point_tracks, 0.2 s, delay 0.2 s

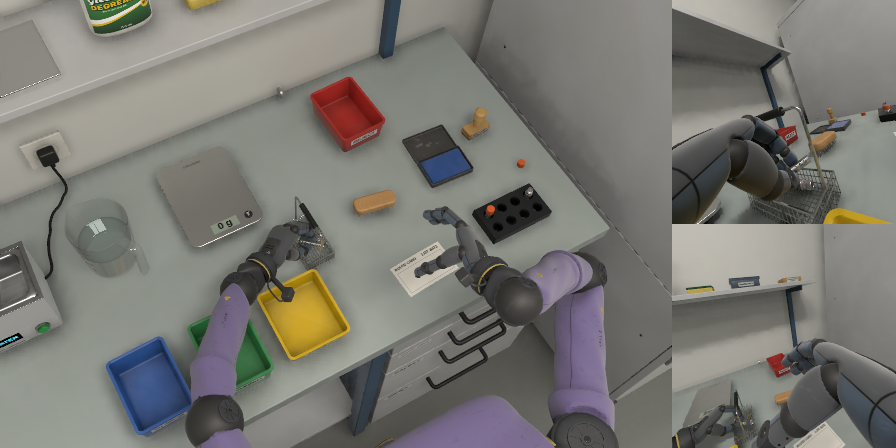R 154 34 1231, -76 7 65, 25 -89 38, 83, tips 17 -11 104, 26 92 107, 7 92 107. L -60 36 1507, 54 2 84, -16 99 7, 4, tips 17 -28 106, 26 -48 107, 7 -48 107. Camera 1393, 4 -49 -87
0: (490.0, 239.1, 1.153)
1: (420.2, 270.9, 1.211)
2: (432.4, 216.2, 1.251)
3: (0.017, -0.011, 0.104)
4: (0.026, 0.092, 0.107)
5: (0.007, 0.092, 0.107)
10: (270.6, 240.5, 1.405)
11: (305.3, 246.4, 1.508)
12: (307.1, 234.8, 1.506)
13: (0.017, -0.028, 0.106)
14: (0.026, -0.048, 0.107)
15: (0.007, -0.048, 0.107)

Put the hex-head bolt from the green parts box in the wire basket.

0: (489.9, 239.2, 1.153)
1: (420.2, 271.0, 1.212)
2: (432.4, 216.2, 1.251)
10: (277.2, 241.1, 1.420)
11: (311.2, 245.7, 1.522)
12: (312.6, 236.3, 1.521)
13: (0.017, -0.036, 0.104)
14: (0.026, -0.043, 0.105)
15: (0.007, -0.045, 0.105)
